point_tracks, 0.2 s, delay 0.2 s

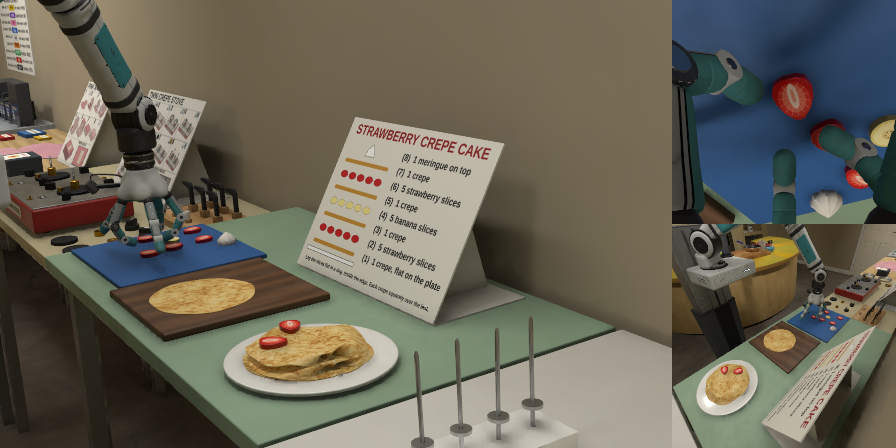R -371 34 1882, 6 97 25, 76 -21 61, 52, tips 0 -34 134, 113 -37 129, 20 27 134, -20 28 135, -113 -37 130. Base. Camera 544, -6 -96 -26
0: (140.7, 180.9, 1.852)
1: (131.5, 244.1, 1.860)
2: (163.4, 236.2, 1.904)
3: (0.000, -0.034, 0.134)
4: (0.113, -0.037, 0.129)
5: (0.020, 0.027, 0.134)
6: (-0.020, 0.028, 0.135)
7: (-0.113, -0.037, 0.130)
base: (0.000, 0.000, 0.000)

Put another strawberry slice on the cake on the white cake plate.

0: (139.8, 188.7, 1.864)
1: (130.6, 251.4, 1.874)
2: (162.3, 243.1, 1.918)
3: (0.000, -0.035, 0.135)
4: (0.112, -0.037, 0.129)
5: (0.020, 0.027, 0.135)
7: (-0.112, -0.036, 0.130)
